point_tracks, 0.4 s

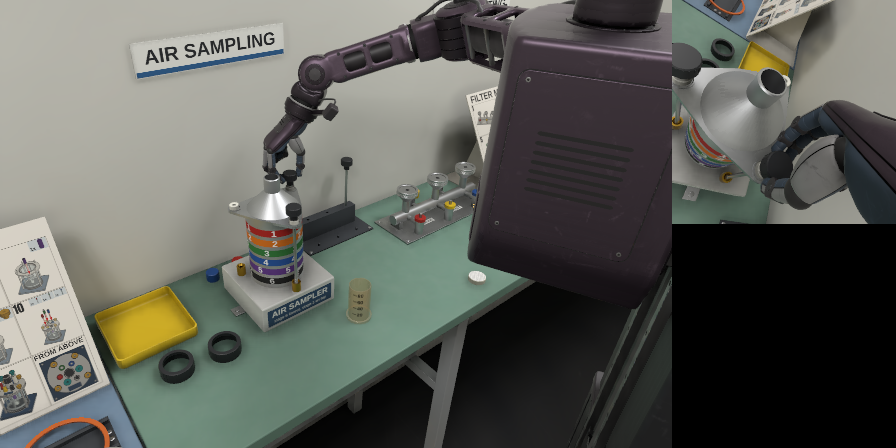R -92 -98 995, 16 80 58, -94 31 -17, 22, tips 13 21 104, 20 56 105, 5 55 104, -8 34 50, -18 33 45. Base. Camera 1487, 1 -84 -54
0: (274.2, 117.2, 0.925)
1: (298.2, 170.3, 0.998)
2: (278.1, 176.4, 0.992)
3: (0.013, 0.021, 0.104)
4: (0.020, 0.056, 0.105)
5: (0.005, 0.055, 0.104)
6: (-0.008, 0.034, 0.050)
7: (-0.018, 0.033, 0.045)
base: (0.000, 0.000, 0.000)

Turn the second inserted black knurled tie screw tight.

0: (275.8, 113.8, 0.941)
1: (293.6, 173.7, 0.989)
2: (282.4, 172.7, 1.003)
3: (0.014, 0.030, 0.102)
4: (0.020, 0.053, 0.104)
5: (0.005, 0.051, 0.103)
6: (-0.008, 0.035, 0.048)
7: (-0.018, 0.034, 0.043)
